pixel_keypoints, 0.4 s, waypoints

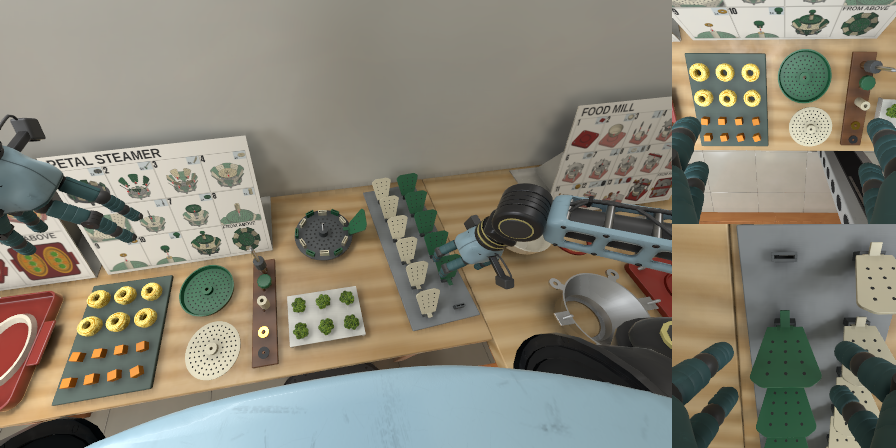R 277 86 590, -2 47 88, -98 18 -12, 70, tips 19 -43 131, 19 43 131, -19 43 132, -19 -43 131. L -366 9 372, 0 54 84, 99 -13 8, 112, tips 19 66 131, 19 -66 131, -19 -66 131, -19 66 131. Base. Head -9 57. Camera 640, 0 -54 -84

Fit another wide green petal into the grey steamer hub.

R640530550630556539598566542t500500500i500500500m500500500r500500500 L153419499 B500500500 E500500
